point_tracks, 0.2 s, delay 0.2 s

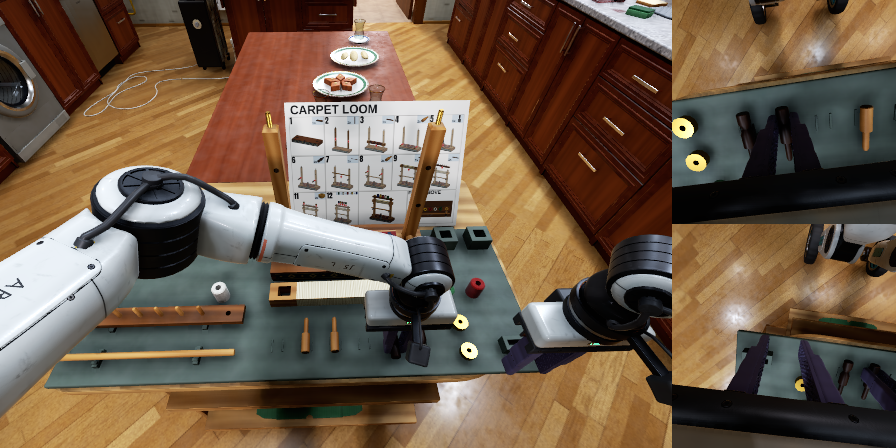R 298 219 489, 0 66 75, -100 2 -2, 42. L 109 223 580, 0 66 75, -100 2 -2, 17. Base. Head 0 49. Camera 612, 0 -66 -75
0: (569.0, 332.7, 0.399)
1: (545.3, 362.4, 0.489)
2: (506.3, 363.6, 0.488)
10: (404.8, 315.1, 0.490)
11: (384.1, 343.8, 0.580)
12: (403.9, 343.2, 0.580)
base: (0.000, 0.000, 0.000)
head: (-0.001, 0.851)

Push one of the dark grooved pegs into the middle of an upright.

0: (569.1, 332.4, 0.399)
1: (545.4, 362.2, 0.489)
2: (506.5, 363.4, 0.488)
10: (403.3, 309.3, 0.478)
11: (386.2, 339.5, 0.568)
12: (401.9, 338.9, 0.568)
